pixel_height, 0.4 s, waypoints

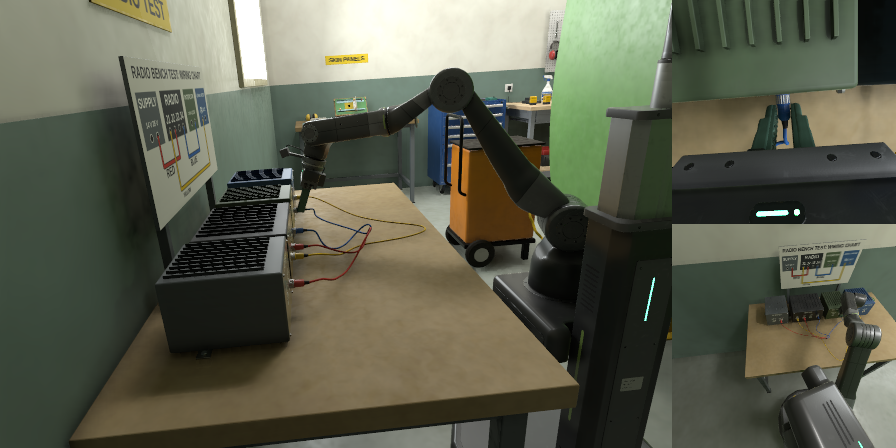R -124 352 1182, -33 94 -3, -8 1 100, 15. Base. Camera 414, -2 33 94, 100 6 0

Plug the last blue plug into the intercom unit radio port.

R299206060500500501485 B500500500
